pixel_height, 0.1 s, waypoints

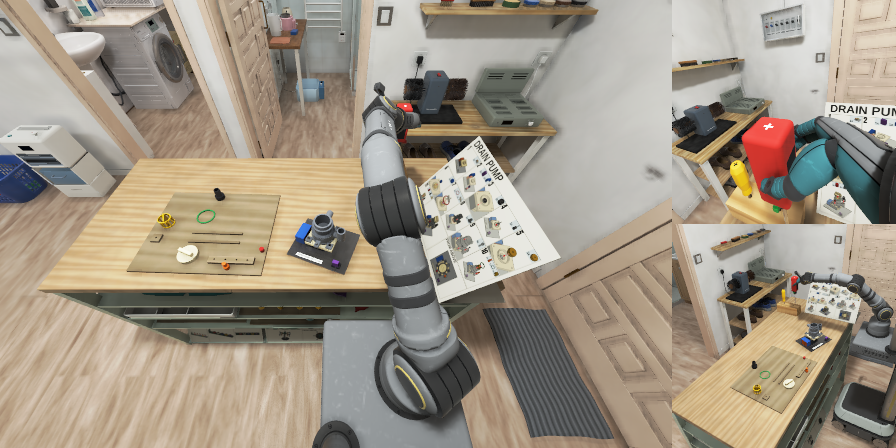R 204 393 683, -1 64 77, 100 0 2, 36, tips 12 14 104, 20 63 105, 5 63 105. Base. Head 0 53. Camera 675, 0 80 60, 100 0 0

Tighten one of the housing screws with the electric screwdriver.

R385128304499499499485t502530491i498485496m500485495 B500499500 E501500
